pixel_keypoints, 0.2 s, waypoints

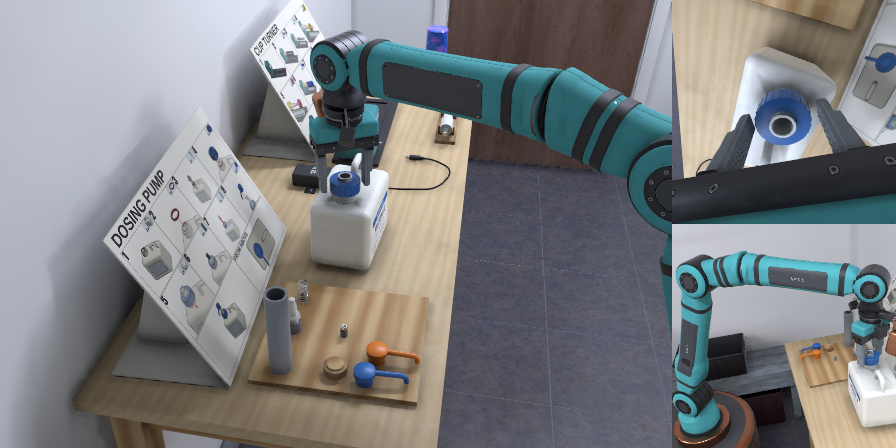R 15 -76 1249, 2 82 57, -96 18 -22, 68. Camera 815, -1 -82 -57

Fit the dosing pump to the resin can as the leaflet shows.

R507343500527423508488446491
